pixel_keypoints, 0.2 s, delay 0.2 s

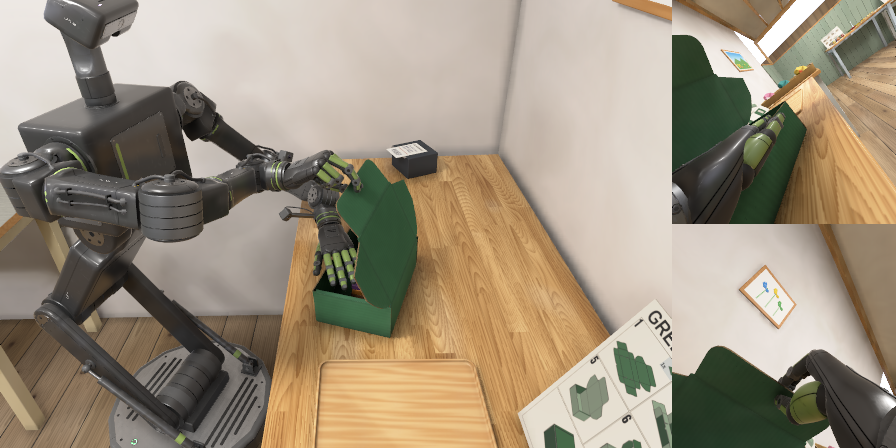R 36 -73 960, 84 54 1, 43 -65 -63, 0, tips 14 41 123, 22 53 126, 7 53 125, -10 42 56, -22 42 51. L -6 139 1120, 12 99 12, -15 -10 98, 29, tips 55 -104 75, 27 -145 95, 4 -150 106, -18 -145 97, -40 -123 85. Base. Camera 1543, -5 -84 -55

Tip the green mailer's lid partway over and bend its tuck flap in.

R465408510516454503519442503t504530485i497480491m497483490r500500500l500500500 L490515504495586502498592508t500500501i500505505m500497496r500500500l500500499 B500500500
